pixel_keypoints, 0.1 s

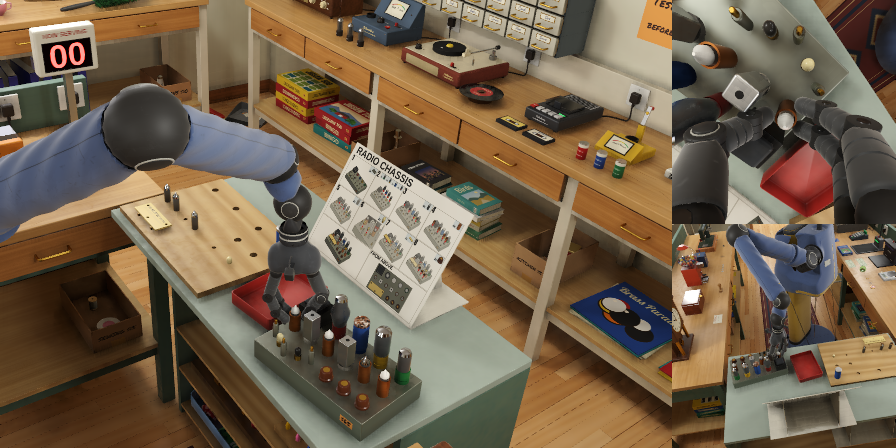R -85 188 1628, 0 88 48, -99 -7 13, 22, tips 0 -23 177, 15 21 178, -15 22 178. Base. Camera 1127, 6 -84 -53

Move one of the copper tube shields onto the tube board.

R459558500465629501455628499t500506499i500496500m500496500 B500500500
